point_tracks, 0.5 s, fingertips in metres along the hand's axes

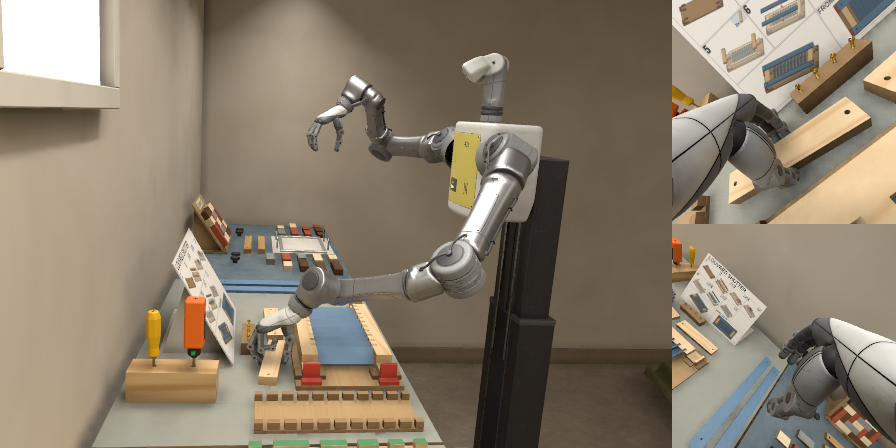R -33 -265 1987, -6 98 18, -94 0 -34, 62, tips 12 12 134, 25 90 136, 6 89 136, -11 90 131. L -162 340 1467, -6 98 18, 100 6 2, 43, tips 14 -20 134, 26 -79 136, 7 -79 136, -11 -44 71. Base. Camera 1475, 6 -98 -18
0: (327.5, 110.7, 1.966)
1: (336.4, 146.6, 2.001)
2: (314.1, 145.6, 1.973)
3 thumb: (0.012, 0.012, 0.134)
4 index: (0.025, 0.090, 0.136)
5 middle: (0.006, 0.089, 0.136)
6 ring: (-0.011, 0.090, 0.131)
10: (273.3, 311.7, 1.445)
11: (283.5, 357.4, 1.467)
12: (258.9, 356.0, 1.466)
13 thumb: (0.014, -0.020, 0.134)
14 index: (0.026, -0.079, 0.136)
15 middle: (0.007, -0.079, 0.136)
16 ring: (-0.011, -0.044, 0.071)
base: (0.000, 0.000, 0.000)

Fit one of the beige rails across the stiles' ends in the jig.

0: (327.5, 110.7, 1.966)
1: (336.5, 146.6, 2.001)
2: (314.1, 145.6, 1.973)
10: (274.5, 300.3, 1.439)
11: (281.1, 346.2, 1.460)
12: (263.4, 344.8, 1.462)
13 thumb: (0.016, -0.042, 0.129)
14 index: (0.025, -0.068, 0.133)
15 middle: (0.006, -0.069, 0.132)
16 ring: (-0.011, -0.044, 0.067)
